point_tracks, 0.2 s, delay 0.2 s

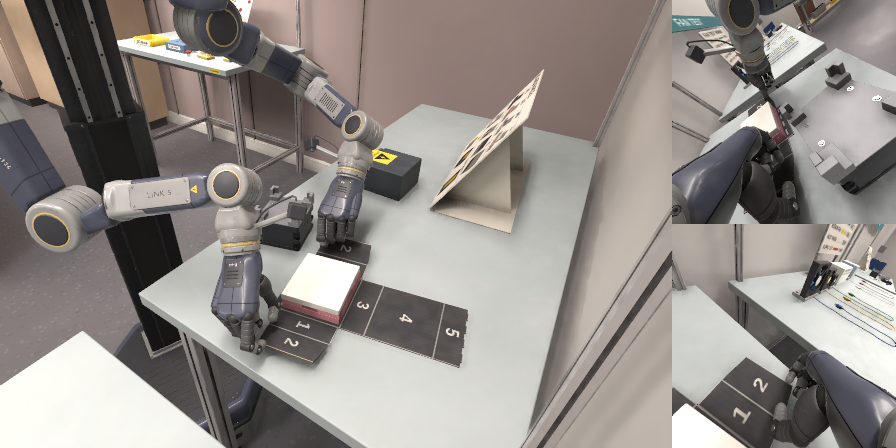R -106 173 625, 29 78 56, -23 62 -75, 18, tips 17 26 107, 16 74 111, 6 44 74, -10 40 66, -22 39 59. L -12 36 822, -6 85 52, 35 -47 81, 16, tips 17 -23 108, 18 -66 108, 6 -44 74, -10 -40 66, -21 -39 60. Base. Camera 527, 3 -81 -58
0: (236.0, 279.1, 0.558)
1: (272.6, 321.9, 0.639)
2: (264.1, 341.6, 0.611)
3: (0.017, 0.026, 0.107)
4: (0.016, 0.074, 0.111)
5: (0.006, 0.044, 0.074)
6: (-0.010, 0.040, 0.066)
7: (-0.022, 0.039, 0.059)
10: (332.7, 189.1, 0.760)
11: (332.4, 236.0, 0.837)
12: (326.1, 244.8, 0.808)
13: (0.017, -0.023, 0.108)
14: (0.018, -0.066, 0.108)
15: (0.006, -0.044, 0.074)
16: (-0.010, -0.040, 0.066)
17: (-0.021, -0.039, 0.060)
base: (0.000, 0.000, 0.000)

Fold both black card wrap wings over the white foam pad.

0: (243.3, 265.5, 0.573)
1: (273.8, 319.9, 0.638)
2: (269.3, 329.2, 0.621)
4: (0.019, 0.055, 0.102)
5: (0.006, 0.044, 0.075)
7: (-0.021, 0.039, 0.059)
10: (327.5, 191.6, 0.738)
11: (328.7, 237.3, 0.819)
12: (325.1, 243.2, 0.804)
13: (0.017, -0.035, 0.103)
14: (0.018, -0.066, 0.107)
15: (0.006, -0.044, 0.075)
16: (-0.009, -0.040, 0.066)
